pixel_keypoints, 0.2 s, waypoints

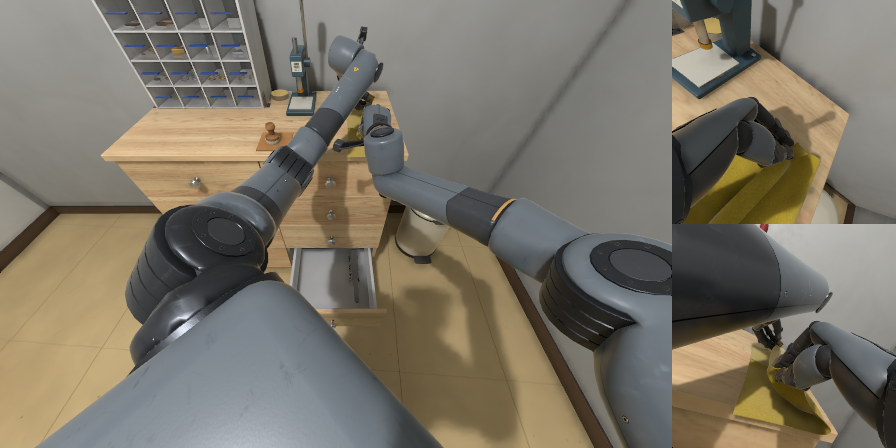R 79 -255 623, -8 -3 100, 18 -98 -2, 0, tips 16 40 124, 24 52 125, 6 53 125, -12 46 121. L 98 -430 767, 72 14 68, 65 22 -73, 0, tips 16 -38 124, 24 -52 125, 6 -51 125, -13 -48 121. Camera 1163, 0 -63 -78

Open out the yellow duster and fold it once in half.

R531339519521375516523361516t502515495i499491496m500494497r500501500 L500284509527315509522317509t502488495i499507497m500503498r499500500
